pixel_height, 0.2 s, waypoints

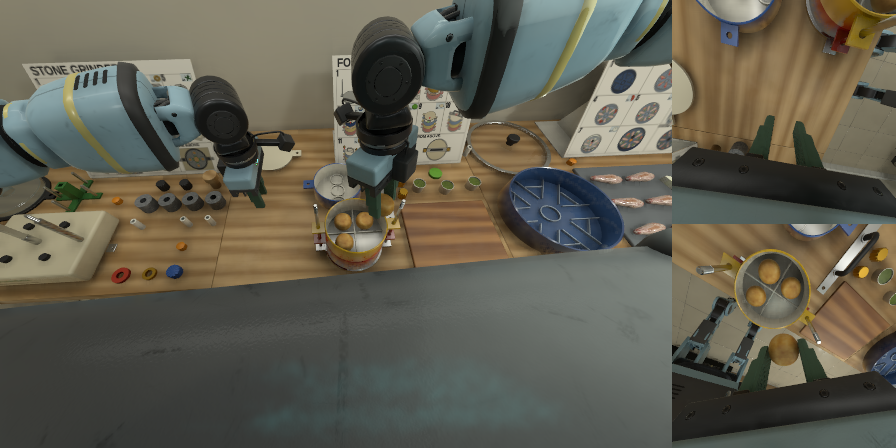R 82 325 231, 15 98 -12, 63 0 78, 38. L -171 411 307, 0 100 0, 5 0 -100, 27. Base. Head -6 60. Camera 557, 0 87 50, 100 0 0

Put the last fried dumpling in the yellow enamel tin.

R373221163500500501499 L260195147501500499500 B499500500 E501500
